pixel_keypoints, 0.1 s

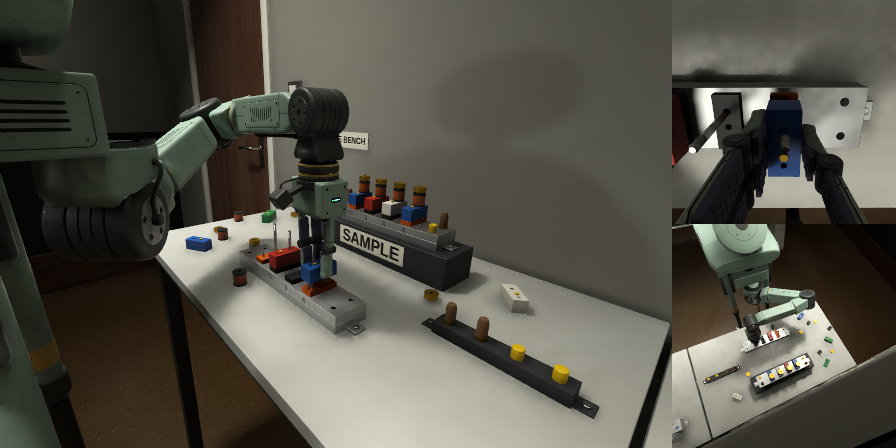R -29 68 569, -1 95 31, 65 24 -72, 25. Base. Camera 1175, 1 -95 -32

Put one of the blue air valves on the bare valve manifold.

R482468508477563500489573515 B500500500
